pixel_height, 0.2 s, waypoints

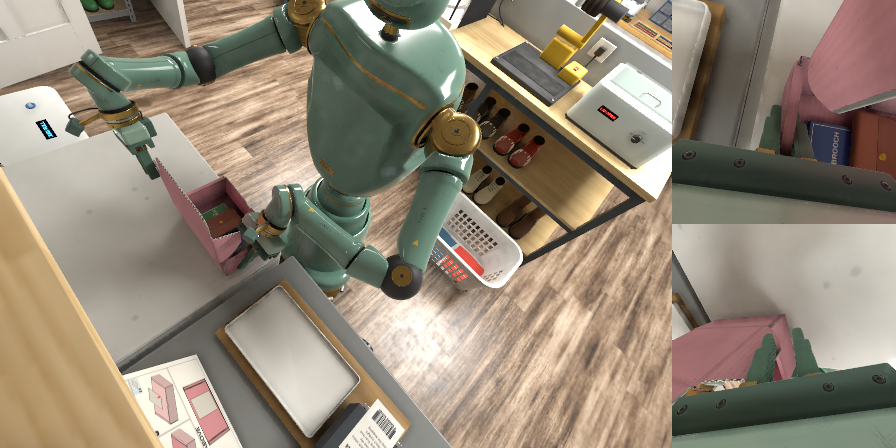R -293 655 473, 25 92 -29, -61 38 69, 22. L -72 760 310, -46 79 -41, -66 0 75, 9. Base. Camera 785, 19 85 50, 98 -22 0

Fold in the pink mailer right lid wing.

R166167136496503517500 L240262019498500501491 B500500500
